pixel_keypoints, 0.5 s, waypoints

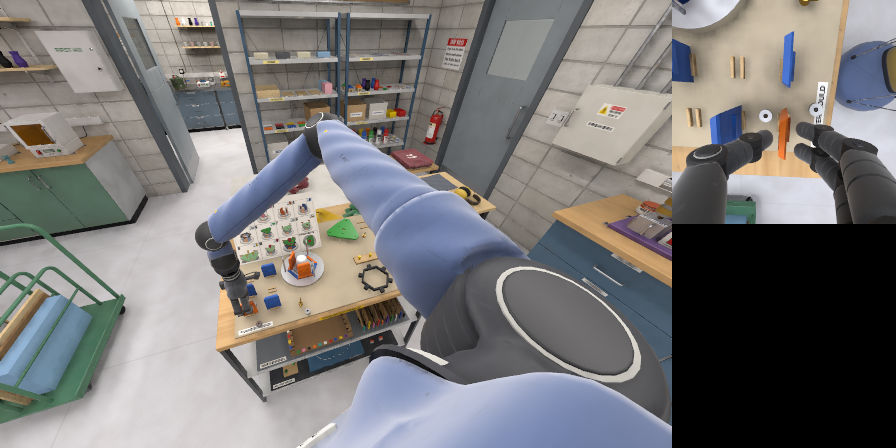R -352 309 875, 0 76 65, 30 62 -72, 28, tips 0 -26 177, 15 24 178, -15 24 178. Base. Camera 1759, 0 -76 -65

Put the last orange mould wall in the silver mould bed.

R401590500409610493410621506t500509500i500490500m500492500
